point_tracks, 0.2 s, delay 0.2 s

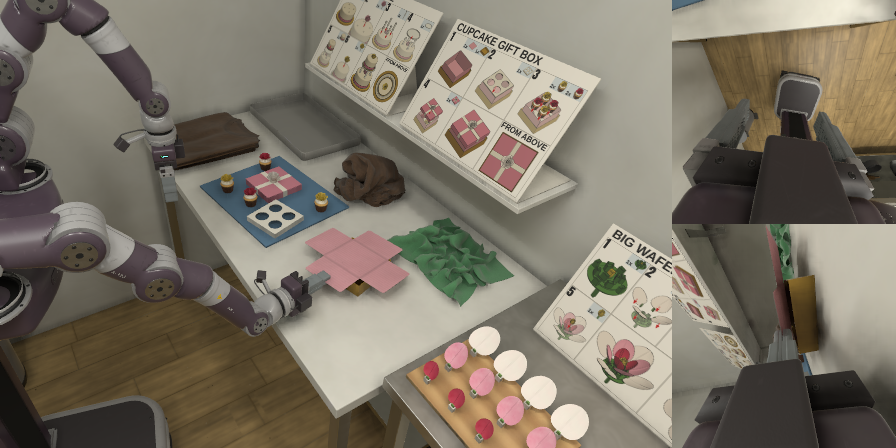R -32 136 1300, 72 -35 60, -9 81 58, 0. L -406 -96 1256, -5 78 62, 31 61 -73, 94. Base. Camera 983, 5 -78 -62
0: (285.7, 297.7, 1.228)
1: (322.8, 273.9, 1.295)
2: (322.2, 279.8, 1.306)
10: (161.0, 140.3, 1.181)
11: (170.5, 196.8, 1.214)
12: (167.1, 171.1, 1.298)
base: (0.000, 0.000, 0.000)

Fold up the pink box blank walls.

0: (285.8, 297.5, 1.231)
1: (323.9, 269.5, 1.292)
2: (320.2, 290.3, 1.327)
10: (160.8, 140.2, 1.181)
11: (170.4, 196.8, 1.214)
12: (167.0, 171.1, 1.298)
